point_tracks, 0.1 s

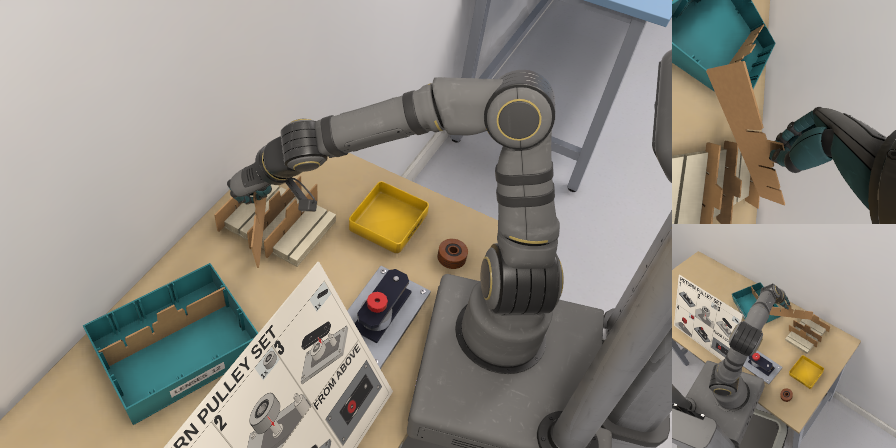R -141 -49 1234, 5 21 98, -99 15 2, 0, tips 14 32 104, 19 43 104, 4 43 105. Base. Camera 1981, 1 -64 -77
0: (241.3, 175.8, 1.117)
1: (259.2, 194.1, 1.233)
2: (247.8, 195.8, 1.234)
3: (0.014, 0.032, 0.104)
4: (0.019, 0.043, 0.104)
5: (0.004, 0.043, 0.105)
base: (0.000, 0.000, 0.000)

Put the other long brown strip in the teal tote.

0: (241.6, 182.0, 1.102)
1: (255.9, 199.7, 1.220)
2: (244.6, 202.9, 1.219)
3: (0.015, 0.047, 0.097)
4: (0.017, 0.035, 0.101)
5: (0.004, 0.037, 0.102)
